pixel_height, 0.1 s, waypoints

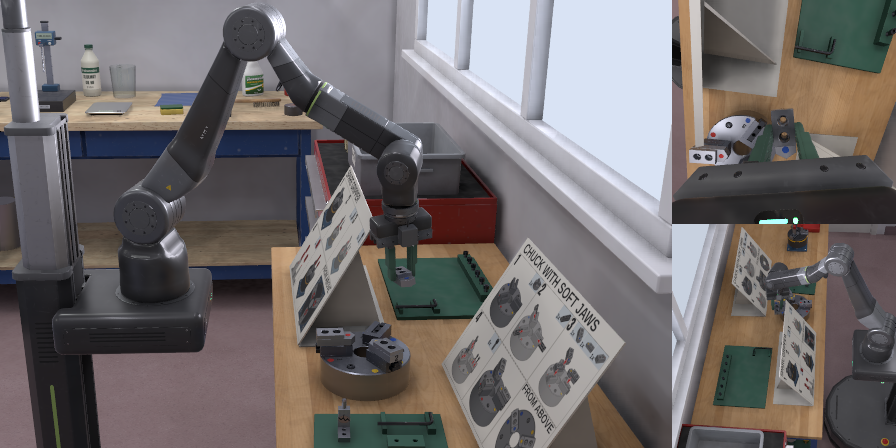R 136 630 1502, 6 99 12, 95 -10 31, 30. Base. Camera 805, 0 33 94, 100 -1 0

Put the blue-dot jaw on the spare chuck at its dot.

R380289161514565506470 B500500500
